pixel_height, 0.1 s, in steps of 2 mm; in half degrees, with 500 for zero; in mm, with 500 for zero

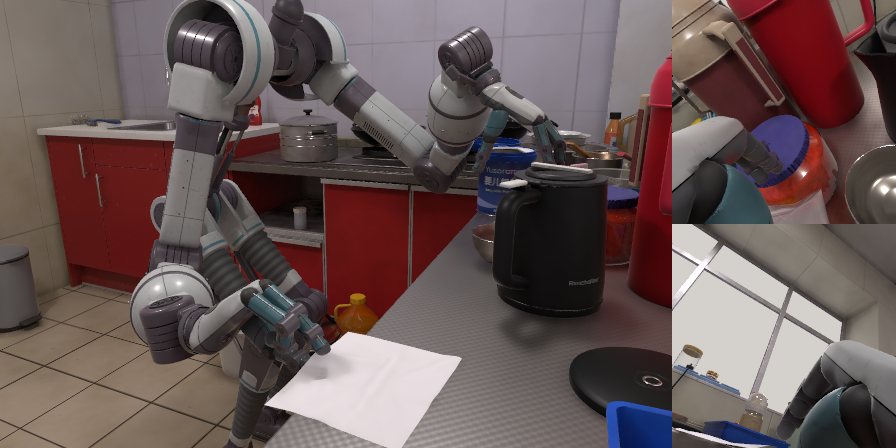R -35 325 570, 80 36 -48, 20 -91 -36, 6, tips 21 39 153, 24 76 155, 9 54 93. L 355 180 1032, 0 100 0, -89 0 45, 119, tips 21 14 152, 30 -130 154, 6 -130 154. Camera 1141, -1 27 96, 100 2 0

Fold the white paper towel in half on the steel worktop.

R314340417508500515495t500504500i501495500m500500500 L514166481
